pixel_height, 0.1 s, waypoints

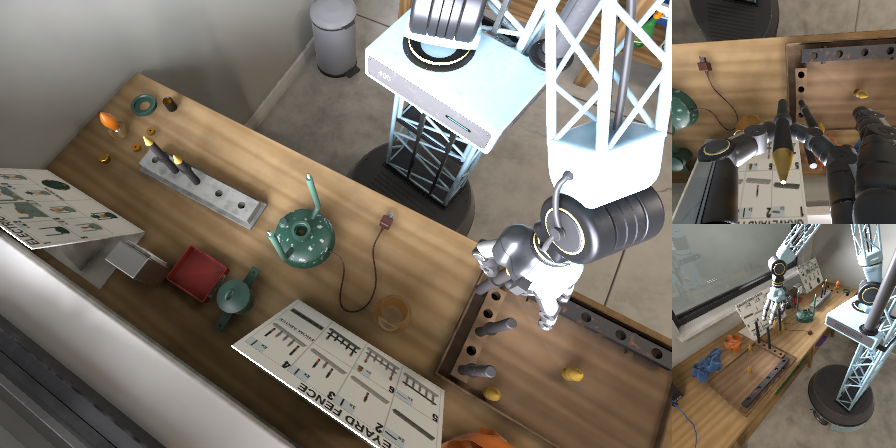R 261 662 147, 0 100 0, 80 0 -60, 15, tips 0 -22 175, 30 98 175, 0 16 178, -30 95 176. Base. Camera 974, -6 93 36, 100 6 0

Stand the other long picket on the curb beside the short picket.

R468253352501519500485t500517493i500500500m500472487r500500500 B500500500
